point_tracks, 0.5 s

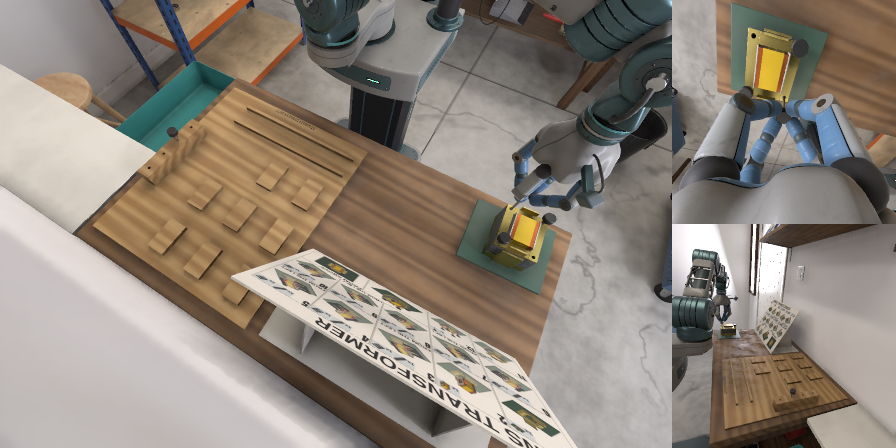R 347 -59 568, -1 42 91, -51 -78 36, 15, tips 0 -17 157, 16 0 157, 0 17 157, -18 0 157. Base. Camera 617, 1 -42 -91
0: (576.4, 147.1, 0.459)
1: (536.7, 197.3, 0.562)
2: (522.5, 182.7, 0.574)
3: (0.000, -0.017, 0.157)
4: (0.016, 0.000, 0.157)
5: (0.000, 0.017, 0.157)
6: (-0.018, 0.000, 0.157)
base: (0.000, 0.000, 0.000)

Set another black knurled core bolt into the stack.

0: (573.5, 147.9, 0.461)
1: (531.5, 194.6, 0.566)
2: (523.3, 186.1, 0.574)
3: (0.002, -0.001, 0.148)
4: (-0.004, 0.002, 0.146)
5: (0.007, -0.009, 0.141)
6: (0.001, 0.002, 0.146)
